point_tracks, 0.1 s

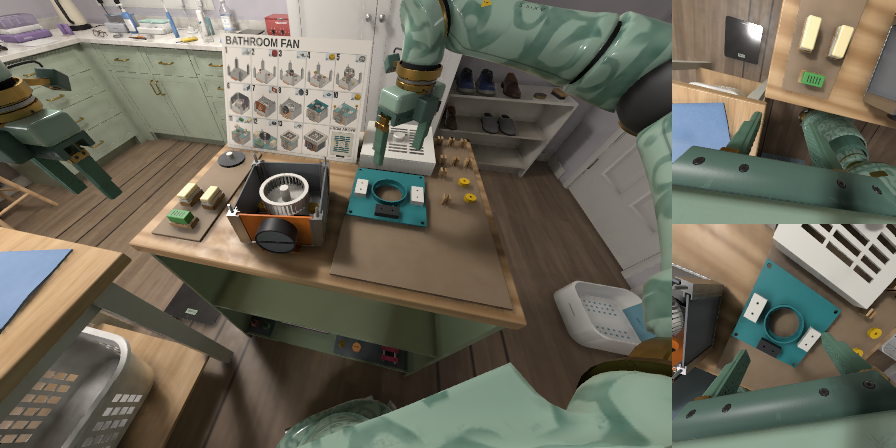R 132 -154 467, -1 65 76, 84 -41 35, 100. L -405 -60 373, 0 64 77, 98 14 -12, 60. Base. Head -17 50. Camera 1262, 0 -64 -77
0: (413.8, 85.1, 0.376)
1: (375.7, 158.1, 0.446)
2: (418.5, 141.3, 0.489)
10: (11.2, 113.5, 0.281)
11: (112.3, 189.8, 0.368)
12: (71.4, 183.8, 0.378)
base: (0.000, 0.000, 0.000)
head: (-0.296, 0.874)

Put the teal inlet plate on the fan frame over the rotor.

0: (413.2, 86.6, 0.379)
1: (375.4, 159.0, 0.449)
2: (418.0, 142.3, 0.491)
